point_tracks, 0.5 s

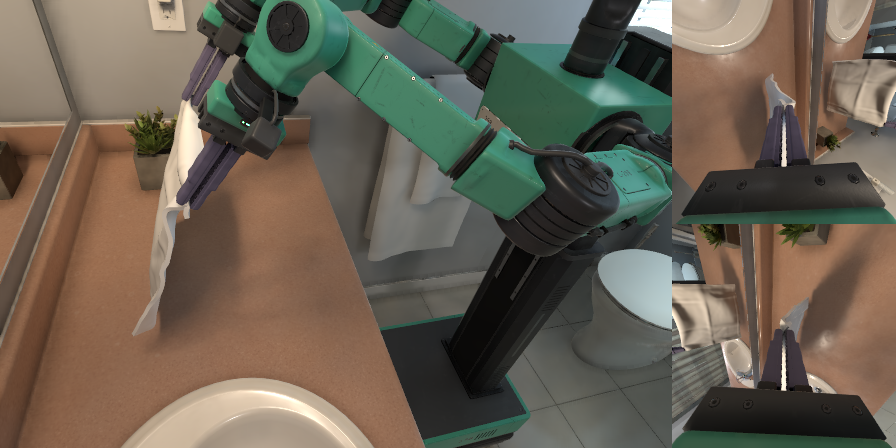R -236 -211 672, -59 71 39, 76 33 56, 4. L -171 -33 484, -62 64 46, -75 -31 -58, 4. Camera 625, 11 -74 -66
0: (227.4, 29.2, 0.626)
1: (184.4, 90.5, 0.665)
2: (198.6, 98.0, 0.679)
10: (242.6, 118.8, 0.429)
11: (180.5, 191.6, 0.477)
12: (200.1, 198.7, 0.491)

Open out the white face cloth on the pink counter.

0: (275.0, 88.7, 0.706)
1: (242.7, 144.0, 0.758)
2: (255.1, 148.1, 0.770)
10: (305.9, 185.0, 0.512)
11: (259.3, 246.7, 0.569)
12: (275.1, 249.7, 0.582)
